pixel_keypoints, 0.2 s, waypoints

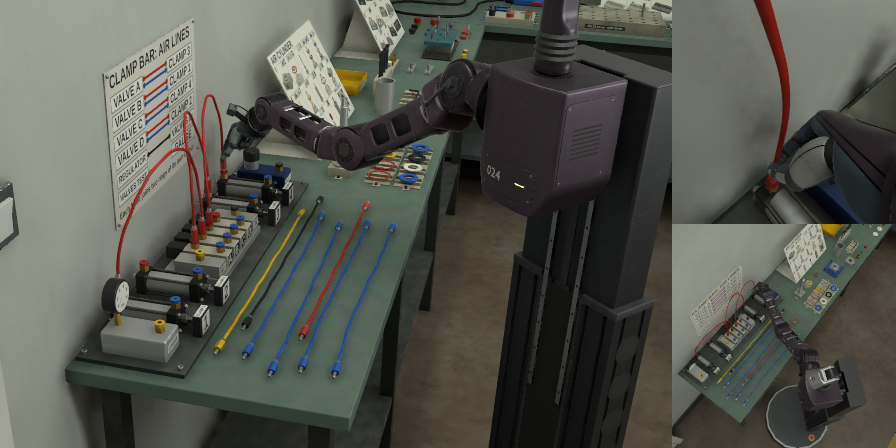R -260 -160 2127, -52 80 30, -20 -45 87, 0, tips 15 31 104, 14 47 105, 6 38 53, -8 36 47, -18 35 43. Base. Camera 924, 3 -89 -45

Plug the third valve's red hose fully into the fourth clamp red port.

R414333500389400500388395500t498501499i500499499m500499503r500499503l500499502 B500500500
